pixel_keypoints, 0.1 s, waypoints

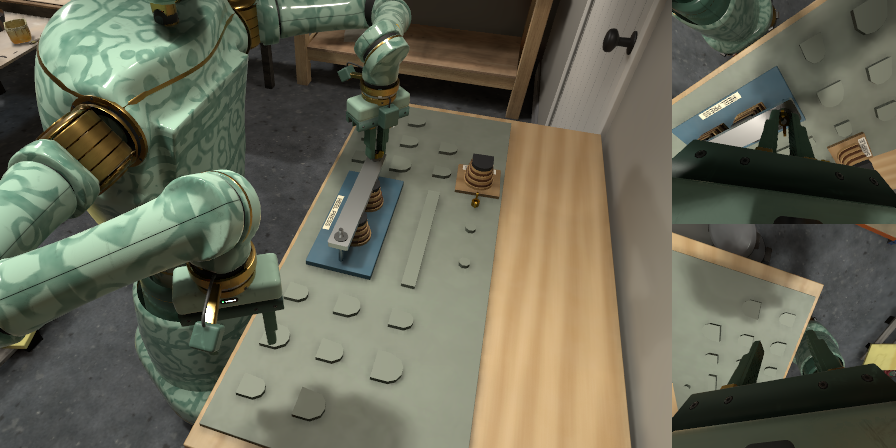R -115 139 606, 1 71 70, -98 15 -14, 60. L 79 -147 982, 1 71 70, 87 -36 35, 15. Base. Camera 686, 0 -71 -70

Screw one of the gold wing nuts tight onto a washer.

R391574501438659501374677502 L541310500545392490531388510 B500500500
